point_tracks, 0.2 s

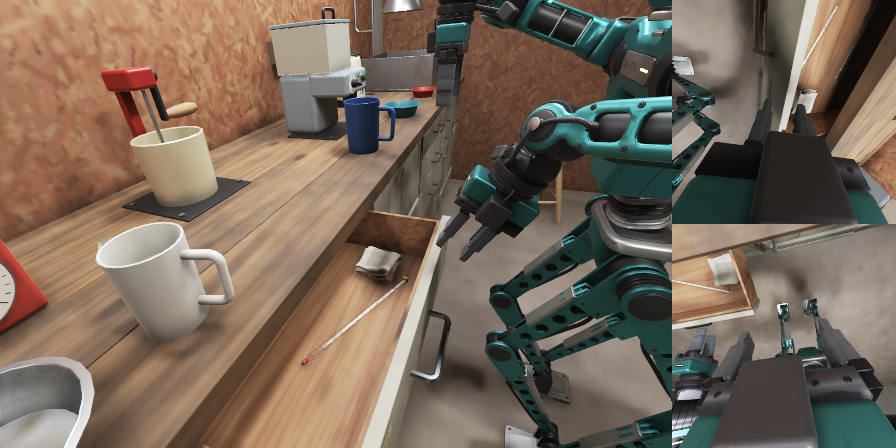R 230 -266 635, 8 85 52, 43 -50 75, 94. L 193 33 501, -33 68 65, -84 -53 13, 32. Camera 462, -8 -85 -52
0: (453.9, 24.3, 0.573)
1: (442.5, 99.1, 0.592)
2: (451.1, 88.6, 0.678)
10: (505.6, 187.5, 0.423)
11: (440.2, 235.0, 0.505)
12: (468.6, 252.2, 0.498)

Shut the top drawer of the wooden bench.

0: (453.8, 24.3, 0.573)
1: (442.4, 99.2, 0.593)
2: (451.0, 88.7, 0.678)
10: (506.8, 192.5, 0.422)
11: (443.8, 241.7, 0.503)
12: (473.2, 258.1, 0.495)
